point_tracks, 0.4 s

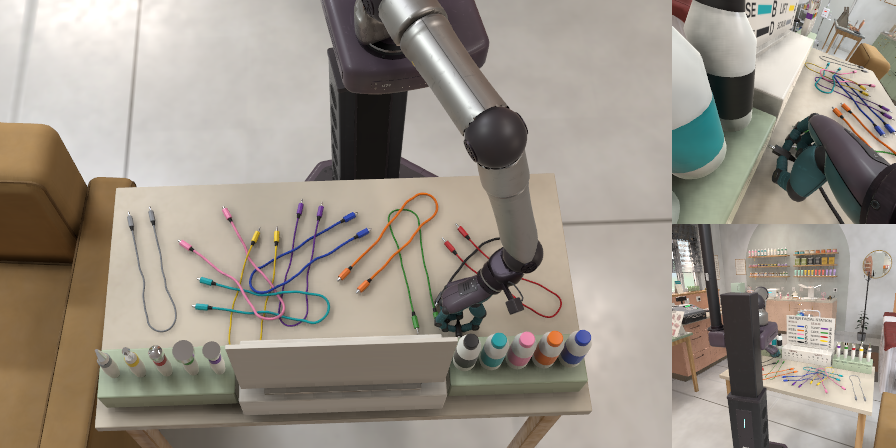R 250 221 1846, 2 73 68, -100 3 0, 2, tips 19 34 106, 18 57 108, 6 46 62, -10 44 55, -23 43 51. Base. Camera 2581, -1 -44 -90
0: (460.6, 290.4, 1.764)
1: (461.7, 329.7, 1.846)
2: (450.9, 330.0, 1.846)
3: (0.019, 0.034, 0.106)
4: (0.018, 0.057, 0.108)
5: (0.006, 0.046, 0.062)
6: (-0.010, 0.044, 0.055)
7: (-0.023, 0.043, 0.051)
base: (0.000, 0.000, 0.000)

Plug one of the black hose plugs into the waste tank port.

0: (460.8, 293.8, 1.758)
1: (461.6, 333.1, 1.840)
2: (451.7, 333.4, 1.840)
3: (0.019, 0.042, 0.102)
4: (0.020, 0.048, 0.103)
7: (-0.022, 0.042, 0.051)
